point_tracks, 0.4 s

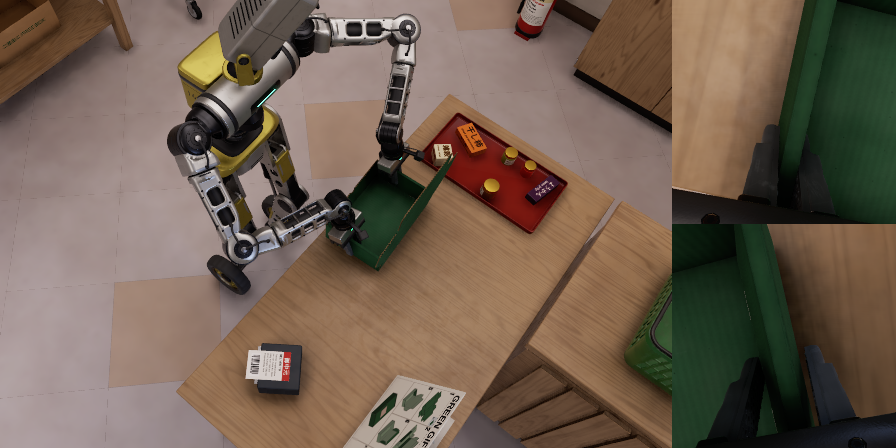R 53 67 1772, 23 60 77, -58 72 -38, 33. L 192 -145 1875, 16 57 80, -58 71 -39, 9. Base. Camera 2448, 5 -44 -90
0: (343.8, 221.6, 1.680)
1: (357.5, 239.0, 1.782)
2: (347.5, 251.8, 1.762)
10: (392.2, 152.2, 1.779)
11: (392.9, 180.5, 1.870)
12: (397.9, 174.2, 1.881)
base: (0.000, 0.000, 0.000)

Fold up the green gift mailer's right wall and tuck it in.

0: (344.0, 221.6, 1.675)
1: (354.6, 243.4, 1.770)
2: (350.7, 248.3, 1.763)
10: (392.1, 152.5, 1.781)
11: (393.6, 179.7, 1.874)
12: (397.0, 175.4, 1.881)
